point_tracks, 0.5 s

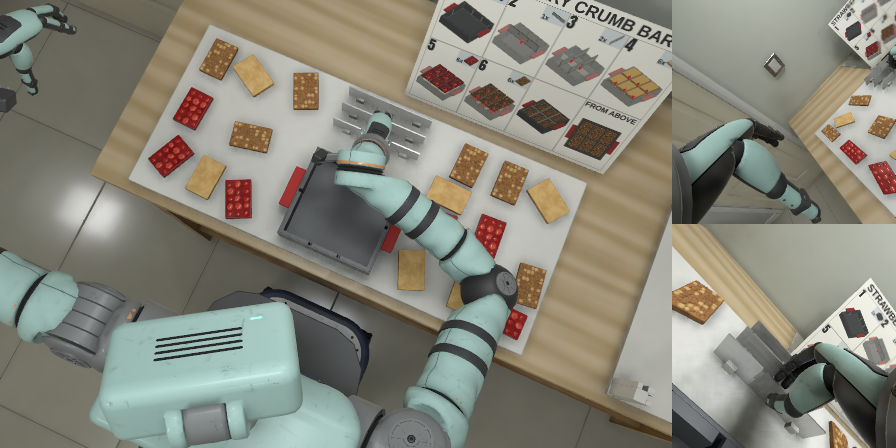R 76 -167 1108, 6 7 100, 41 -91 4, 17, tips 13 24 104, 18 54 105, 4 54 105. L -393 -229 803, 0 18 98, -41 90 -16, 81, tips 13 10 103, 18 -89 104, 3 -90 105. Base. Camera 1112, 0 -18 -98
0: (375.8, 119.8, 0.988)
1: (371.0, 144.1, 1.107)
2: (378.9, 126.3, 1.109)
3: (0.013, 0.024, 0.104)
4: (0.018, 0.054, 0.105)
5: (0.004, 0.054, 0.105)
10: (-0.4, 9.5, 0.685)
11: (30.8, 87.9, 0.795)
12: (66.8, 25.8, 0.812)
13: (0.013, 0.010, 0.103)
14: (0.018, -0.089, 0.104)
15: (0.003, -0.090, 0.105)
base: (0.000, 0.000, 0.000)

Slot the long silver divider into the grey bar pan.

0: (375.6, 120.9, 0.993)
1: (371.9, 142.6, 1.112)
2: (377.7, 129.6, 1.113)
3: (0.013, 0.029, 0.104)
4: (0.018, 0.049, 0.105)
5: (0.004, 0.049, 0.105)
10: (-0.4, 9.6, 0.685)
11: (30.7, 88.0, 0.795)
12: (66.7, 25.9, 0.811)
